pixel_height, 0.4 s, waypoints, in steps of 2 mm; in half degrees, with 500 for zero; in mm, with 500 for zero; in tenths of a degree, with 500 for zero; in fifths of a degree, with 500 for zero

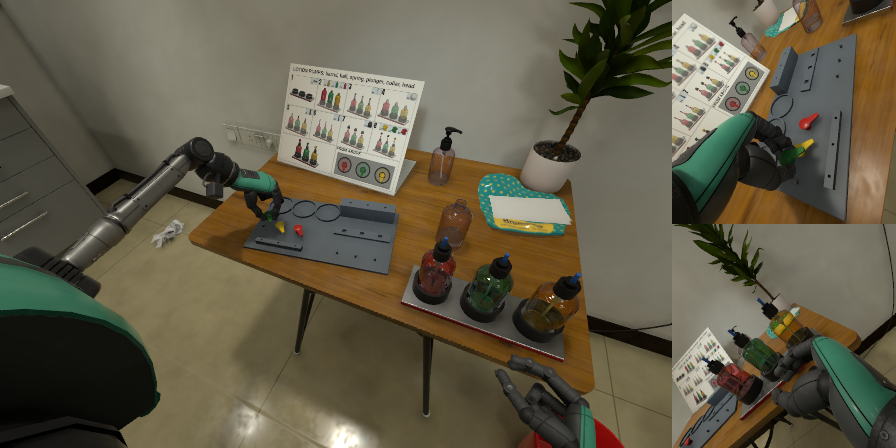R 238 485 158, -51 14 85, 86 0 51, 15, tips 15 32 124, 23 62 125, 6 62 125, -10 40 66, -21 39 60. L -193 494 536, 0 100 1, -92 1 -40, 8, tips 14 -33 125, 25 -57 126, 6 -54 125, -10 -40 66, -22 -39 60. Base. Head 27 39. Camera 1303, -4 71 71, 100 5 0

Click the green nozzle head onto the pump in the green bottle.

R511371409500500500501t500500500i500500500m500500500r500500500l501500500 L296214422498516499492t502492498i499505498m500501499r500500496l501500496 B500500500
